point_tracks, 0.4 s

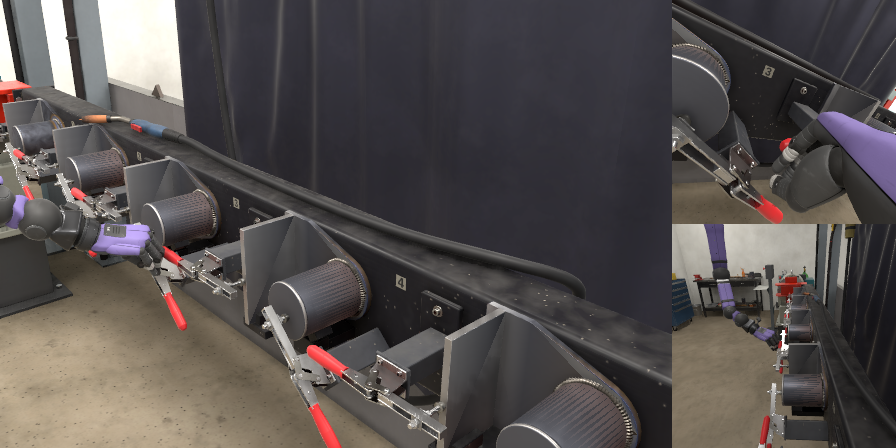R -373 80 1322, 31 69 66, 93 -37 -6, 0, tips 15 40 122, 21 55 121, 4 53 121, -13 56 120, -28 57 108. Base. Camera 1436, 0 -93 -38
0: (120.5, 221.9, 1.243)
1: (147.2, 264.2, 1.322)
2: (156.2, 260.6, 1.321)
3: (0.015, 0.040, 0.122)
4: (0.021, 0.055, 0.121)
5: (0.004, 0.053, 0.121)
6: (-0.013, 0.056, 0.120)
7: (-0.028, 0.057, 0.108)
base: (0.000, 0.000, 0.000)

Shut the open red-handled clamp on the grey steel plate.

0: (123.2, 220.5, 1.241)
1: (146.3, 264.5, 1.320)
2: (161.5, 258.3, 1.319)
3: (0.015, 0.035, 0.122)
4: (0.021, 0.067, 0.123)
5: (0.006, 0.075, 0.125)
6: (-0.012, 0.059, 0.120)
7: (-0.028, 0.063, 0.108)
